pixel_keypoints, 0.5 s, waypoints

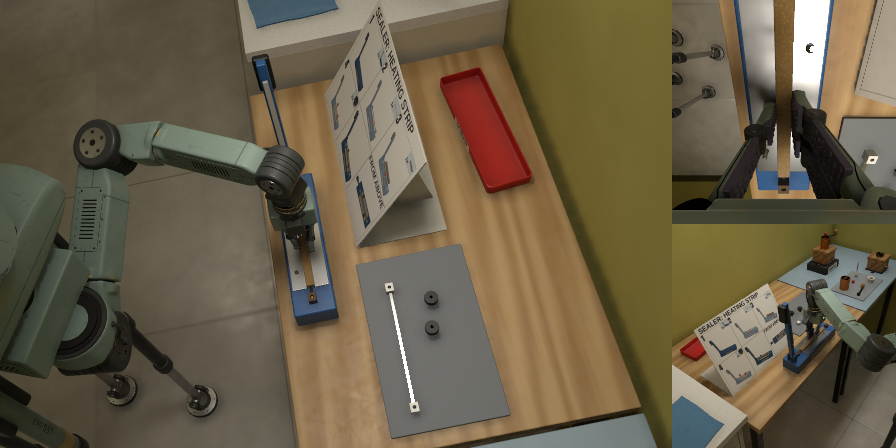R -67 32 1466, 12 50 86, 98 -20 -2, 15. Base. Camera 1351, -12 -49 -86

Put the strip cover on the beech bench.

R455471491460518491469516491
